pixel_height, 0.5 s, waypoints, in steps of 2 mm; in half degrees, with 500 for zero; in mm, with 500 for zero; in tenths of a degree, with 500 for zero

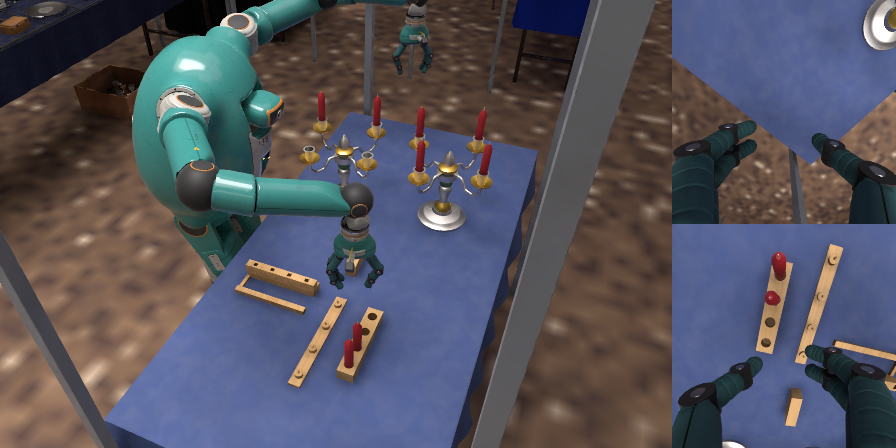R 26 944 881, -1 100 0, -99 -1 12, 46, tips 0 -32 146, 12 31 147, -12 31 146. L 231 835 1706, 0 100 0, -97 0 -26, 60, tips 0 39 145, 12 -38 147, -12 -38 147. Base. Camera 1883, -1 66 75, 100 2 0

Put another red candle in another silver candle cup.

R359310461500502500501t500500500i500500500m500500500 L411068524500500500501t500500500i500500500m500500500 B500500500
